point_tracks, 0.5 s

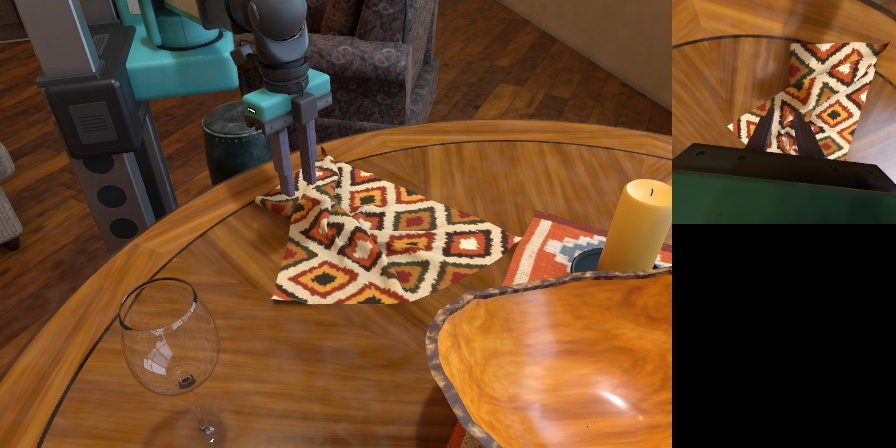R -61 -68 861, 6 78 62, 71 -47 52, 36. Camera 580, -5 -79 -62
0: (289.3, 113.1, 0.786)
1: (284.3, 188.3, 0.846)
2: (310.2, 173.6, 0.875)

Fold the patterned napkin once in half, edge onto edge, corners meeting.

0: (278.4, 140.6, 0.732)
1: (270.3, 215.6, 0.798)
2: (305.2, 205.5, 0.813)
